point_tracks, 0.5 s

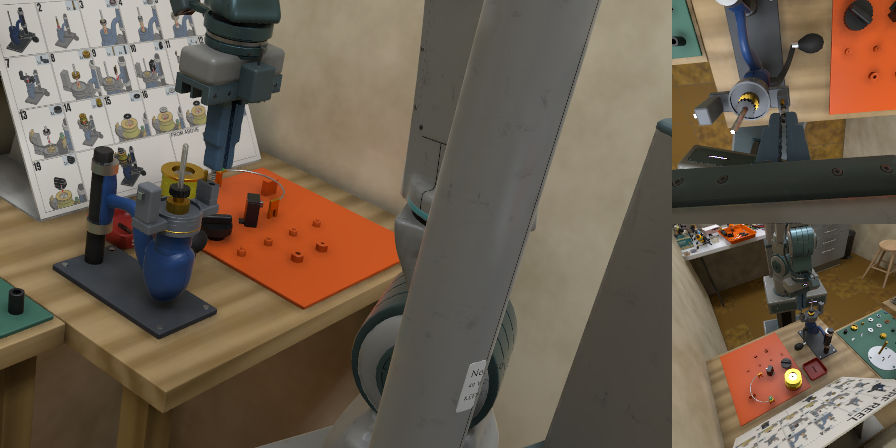R -125 -72 1003, -19 89 42, 60 -23 77, 5. Camera 564, 19 -89 -42
0: (234.3, 47.0, 0.953)
1: (209.9, 157.6, 0.993)
2: (226.0, 153.5, 1.012)

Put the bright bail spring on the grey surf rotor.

0: (231.7, 64.8, 0.960)
1: (208.9, 173.4, 1.003)
2: (222.1, 169.8, 1.018)
